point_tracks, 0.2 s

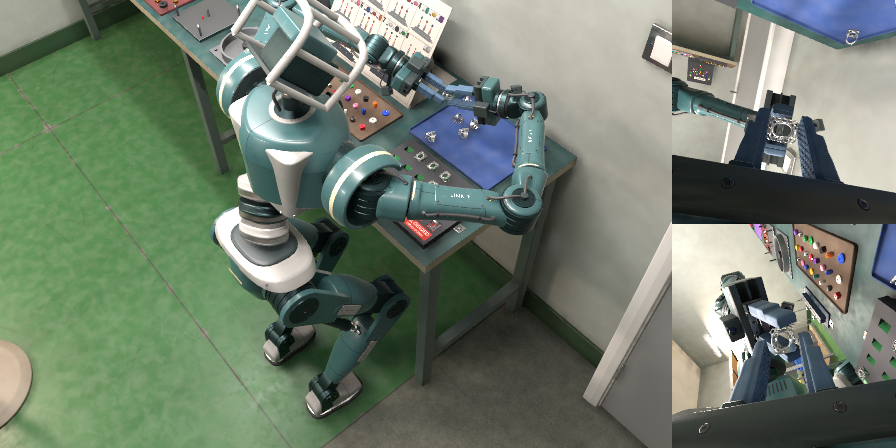R 288 -318 1695, -81 -24 53, 24 69 68, 29. L 268 -324 1712, 82 57 -11, 54 -68 50, 28. Base. Camera 1343, -7 -62 -78
0: (496.7, 101.8, 1.631)
1: (450.0, 86.7, 1.678)
2: (452.6, 102.8, 1.711)
10: (402.5, 67.5, 1.725)
11: (446.5, 88.0, 1.724)
12: (437.6, 99.3, 1.700)
base: (0.000, 0.000, 0.000)

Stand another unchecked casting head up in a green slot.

0: (496.9, 101.7, 1.631)
1: (450.1, 85.5, 1.676)
2: (452.9, 103.8, 1.714)
10: (402.5, 67.5, 1.725)
11: (446.1, 88.5, 1.723)
12: (438.2, 98.6, 1.701)
